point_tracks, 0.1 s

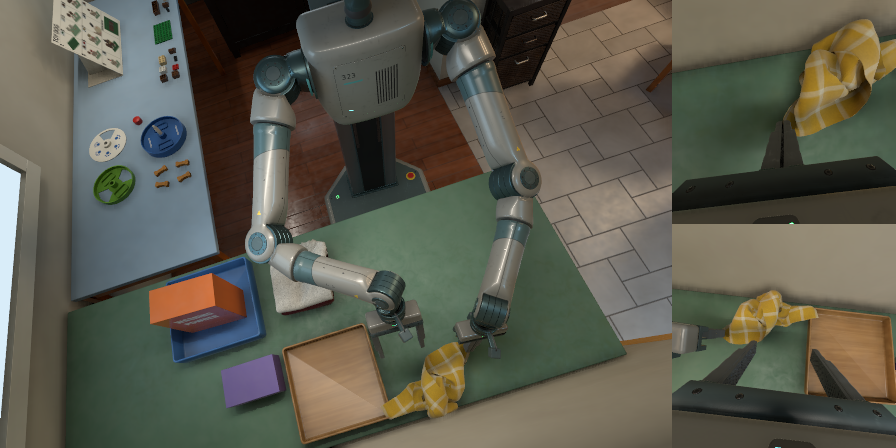R 176 332 999, 24 71 66, -96 28 5, 100. L 399 369 1111, 7 61 79, -98 19 -6, 2. Base. Camera 1244, -16 -37 -91
0: (393.9, 322.2, 0.920)
1: (421.7, 340.1, 0.996)
2: (378.6, 351.8, 1.002)
10: (477.2, 330.7, 1.016)
11: (464.5, 346.6, 1.110)
12: (471.4, 345.1, 1.112)
base: (0.000, 0.000, 0.000)

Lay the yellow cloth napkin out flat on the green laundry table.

0: (393.8, 322.1, 0.920)
1: (421.6, 340.1, 0.996)
2: (378.5, 351.7, 1.002)
10: (480.2, 325.7, 1.002)
11: (466.8, 342.7, 1.095)
12: (474.5, 341.0, 1.097)
